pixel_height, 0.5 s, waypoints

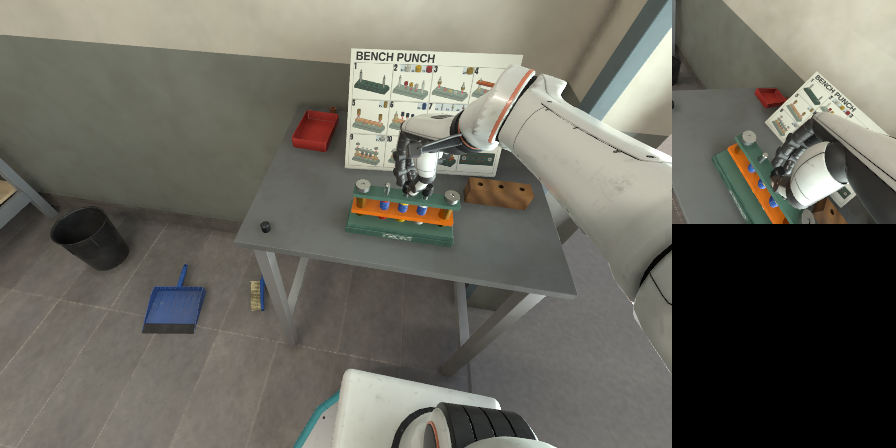R 154 450 478, -3 100 6, -24 -7 97, 10, tips 21 47 176, 35 78 178, 9 78 177, -14 61 80, -31 59 72. Base. Camera 597, 0 78 63, 100 0 0

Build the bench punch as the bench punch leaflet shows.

R408182143500500500490t504533487i495482493m499487494r500500500l501499500 B500500500
